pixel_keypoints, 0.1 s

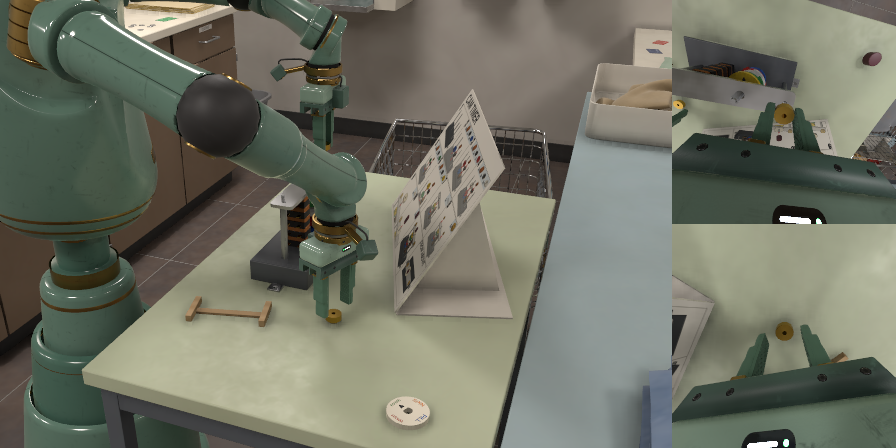R -2 125 1162, -1 90 44, -69 32 -66, 46. L -24 -153 1379, -1 90 44, 37 -41 83, 26. Base. Camera 662, 0 -90 -44

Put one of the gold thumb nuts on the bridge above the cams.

L487291501490379498483387505 B500500500
